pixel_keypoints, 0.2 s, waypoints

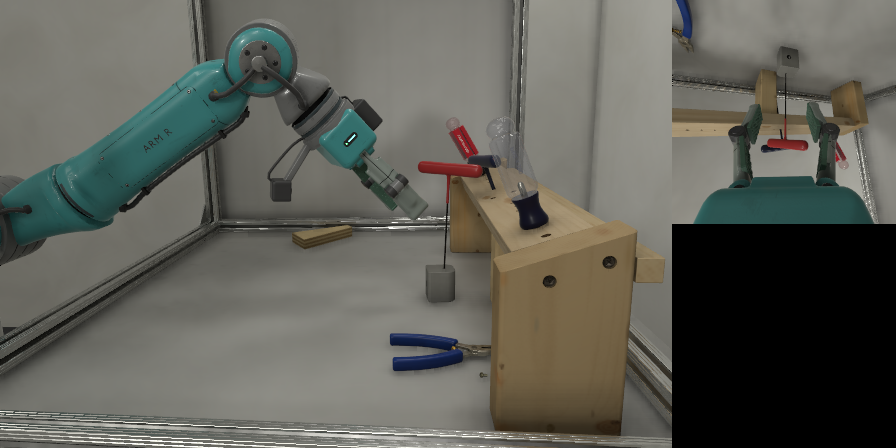R 81 -27 644, 68 65 33, -27 -19 94, 58. Camera 243, -4 -98 -21

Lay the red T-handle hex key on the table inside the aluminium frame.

R498363500579473500554459500
